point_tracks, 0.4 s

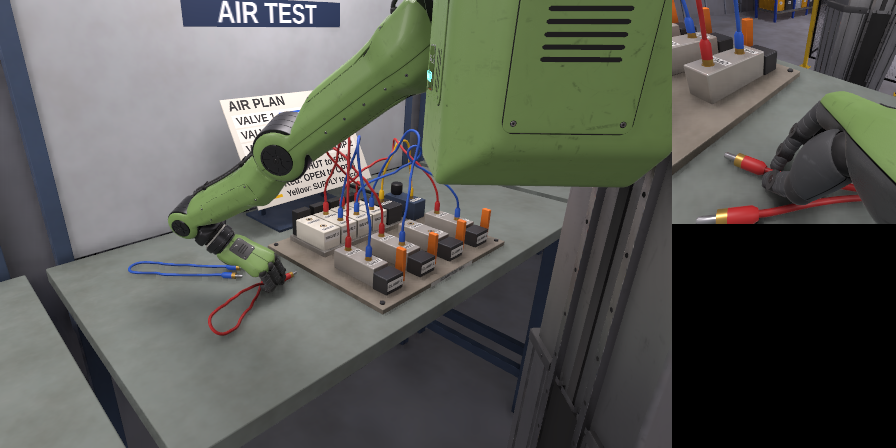R -131 122 980, 30 67 67, 83 15 -53, 0, tips 23 39 124, 22 57 125, 6 32 89, -10 39 106. Base. Camera 1361, 0 -92 -39
0: (249.8, 244.1, 0.900)
1: (270.3, 279.1, 0.986)
2: (277.4, 281.1, 0.975)
3: (0.023, 0.039, 0.124)
4: (0.022, 0.057, 0.125)
5: (0.006, 0.032, 0.089)
6: (-0.010, 0.039, 0.106)
base: (0.000, 0.000, 0.000)

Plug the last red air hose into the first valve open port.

0: (246.0, 238.8, 0.894)
1: (269.1, 273.7, 0.980)
2: (276.1, 275.9, 0.969)
3: (0.020, 0.045, 0.122)
4: (0.020, 0.050, 0.123)
5: (0.006, 0.033, 0.091)
6: (-0.010, 0.037, 0.104)
